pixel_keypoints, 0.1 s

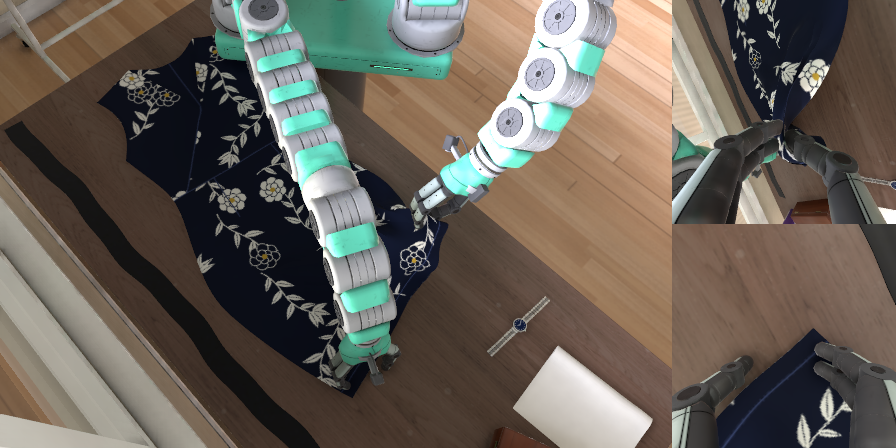R 56 284 1080, 4 65 76, -95 26 -17, 66, tips 0 -42 145, 12 41 147, -12 41 147. L 155 -12 985, -53 56 64, 80 7 60, 0, tips 0 8 146, 12 -7 147, -12 -11 148. Camera 1878, 2 -42 -91

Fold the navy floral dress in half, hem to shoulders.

R527674502550708502505730501t500500500i500500500m500503501 L636393473595471465589470467t500474484i500520490m500522489
